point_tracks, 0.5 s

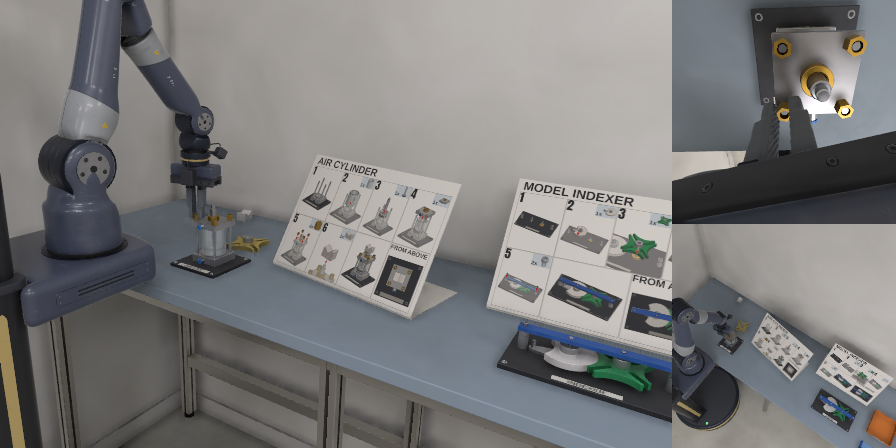R -338 -27 1358, -5 95 30, 96 13 -25, 13. Base. Camera 523, 5 -95 -30
0: (194.7, 163.0, 1.322)
1: (189.9, 210.8, 1.362)
2: (202.0, 212.5, 1.354)
base: (0.000, 0.000, 0.000)

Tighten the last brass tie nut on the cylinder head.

0: (195.0, 163.4, 1.322)
1: (189.8, 210.8, 1.365)
2: (202.8, 213.5, 1.349)
